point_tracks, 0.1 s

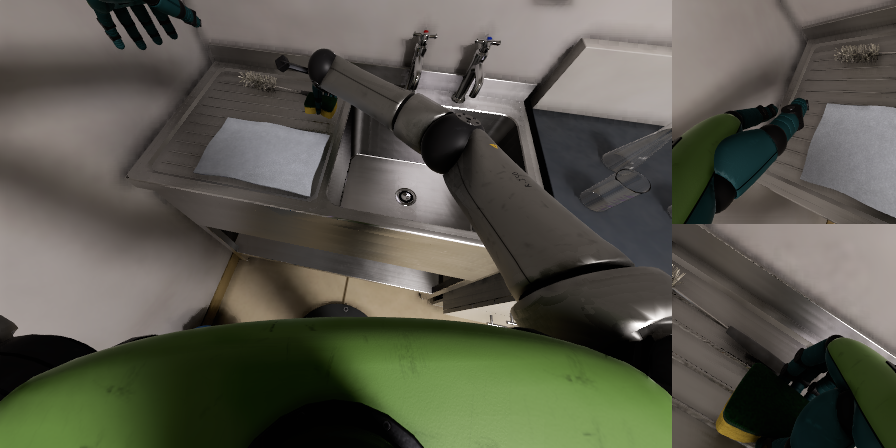R -49 -391 715, -13 28 95, 16 -94 30, 45, tips 16 13 125, 21 74 126, 4 72 125, -13 68 122, -28 68 109. L -242 -247 352, 0 44 90, 58 73 -36, 33, tips 68 -88 86, 32 -131 110, 6 -141 115, -21 -130 111, -46 -110 95. Camera 813, 0 -44 -90
0: (322.4, 64.6, 0.600)
1: (317.8, 108.5, 0.705)
2: (321.4, 92.6, 0.724)
3: (0.016, 0.013, 0.125)
4: (0.021, 0.074, 0.126)
5: (0.004, 0.072, 0.125)
6: (-0.013, 0.068, 0.122)
7: (-0.028, 0.068, 0.109)
10: (113.7, -51.1, 0.245)
11: (187.2, 74.6, 0.343)
12: (176.1, 58.3, 0.362)
13: (0.068, -0.088, 0.086)
14: (0.032, -0.131, 0.110)
15: (0.006, -0.141, 0.115)
16: (-0.021, -0.130, 0.111)
17: (-0.046, -0.110, 0.095)

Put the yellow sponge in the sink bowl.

0: (338.7, 57.7, 0.580)
1: (331.7, 102.3, 0.686)
2: (334.3, 89.8, 0.701)
3: (0.015, 0.020, 0.125)
4: (0.021, 0.069, 0.126)
5: (0.004, 0.071, 0.125)
6: (-0.013, 0.066, 0.122)
10: (113.8, -51.2, 0.245)
11: (186.3, 73.1, 0.344)
12: (177.0, 59.6, 0.360)
13: (0.069, -0.088, 0.087)
14: (0.031, -0.126, 0.113)
15: (0.006, -0.131, 0.121)
16: (-0.020, -0.119, 0.117)
17: (-0.044, -0.102, 0.100)
